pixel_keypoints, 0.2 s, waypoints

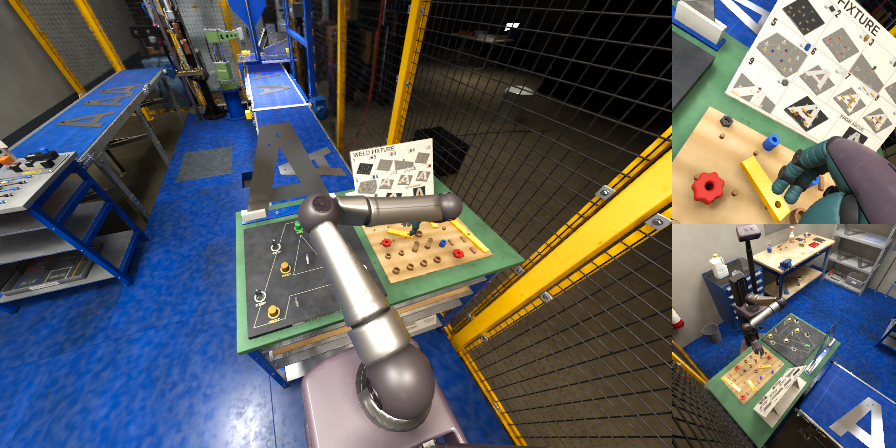R 272 16 833, -1 69 72, -10 -72 69, 33, tips 15 23 124, 23 71 125, 7 71 125, -10 40 66, -21 39 59. Base. Camera 758, 0 -69 -72

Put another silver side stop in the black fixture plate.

R592478524585522517580502525t500500500i500500500r500500499l500500500 B500500500
